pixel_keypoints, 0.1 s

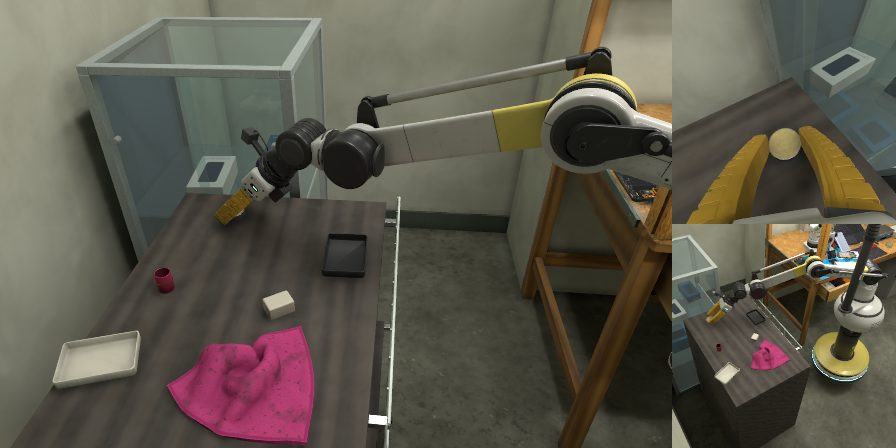R -215 -29 1046, -61 42 68, 45 -52 72, 45. Camera 594, -2 -82 -58

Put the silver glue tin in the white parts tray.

R426421472385478470402456469
